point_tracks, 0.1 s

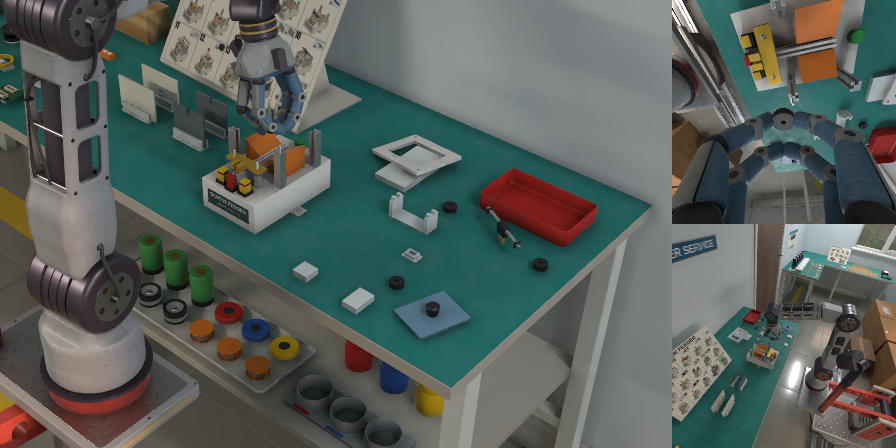R -96 -161 1736, 15 90 41, 77 -37 52, 18, tips 18 -17 145, 18 17 145, -18 5 141, -18 -5 141. Base. Camera 1100, 2 -80 -59
0: (262.8, 54.0, 1.687)
1: (266.8, 128.5, 1.726)
2: (285.3, 121.2, 1.746)
3: (0.018, -0.017, 0.145)
4: (0.018, 0.017, 0.145)
5: (-0.018, 0.005, 0.141)
6: (-0.018, -0.005, 0.141)
base: (0.000, 0.000, 0.000)

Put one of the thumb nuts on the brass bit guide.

0: (237.1, 47.7, 1.704)
1: (245.8, 120.0, 1.748)
2: (256.9, 115.3, 1.761)
3: (0.018, 0.003, 0.136)
4: (0.018, -0.013, 0.130)
5: (-0.018, -0.012, 0.132)
6: (-0.018, 0.011, 0.132)
